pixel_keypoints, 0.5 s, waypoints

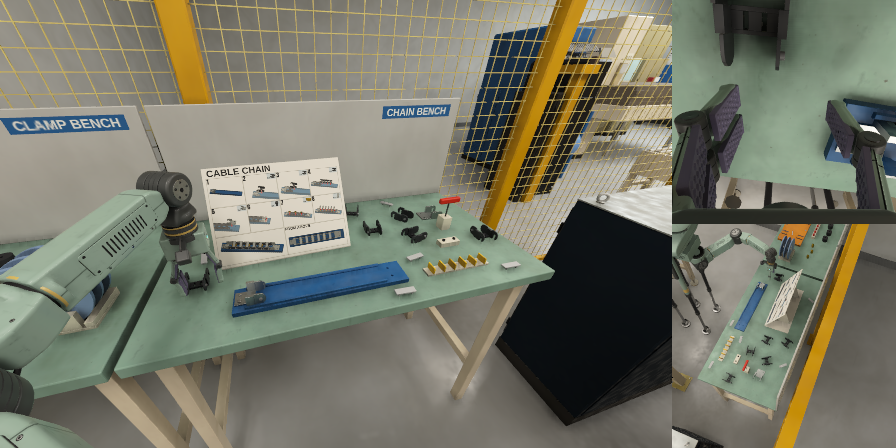R -334 141 610, 0 85 52, 91 -22 36, 69. Base. Head -20 31. Camera 502, 0 -85 -52

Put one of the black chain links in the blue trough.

R342508578338570577375559565
